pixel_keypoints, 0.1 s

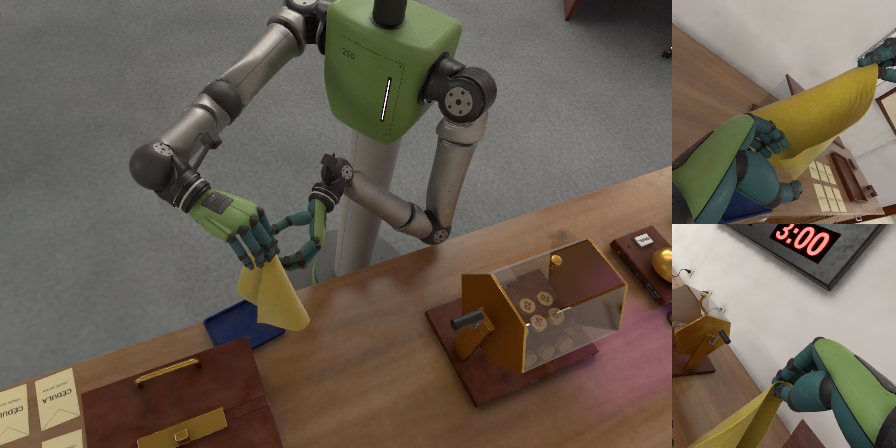R -112 43 804, 43 72 55, 76 4 -65, 0, tips 15 43 124, 22 53 126, 4 49 126, -12 47 122, -28 49 109. L -123 49 996, -89 42 -18, -46 -81 37, 46, tips 15 -16 125, 21 -78 125, 4 -77 125, -13 -78 122, -27 -80 109. Camera 1094, 6 -56 -82

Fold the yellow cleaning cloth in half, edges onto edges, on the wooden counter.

R392457500t507543473i495471485m501487492l500500500 L485502497427518498441562496t500500500i500500501m500499501r500500500l500500500
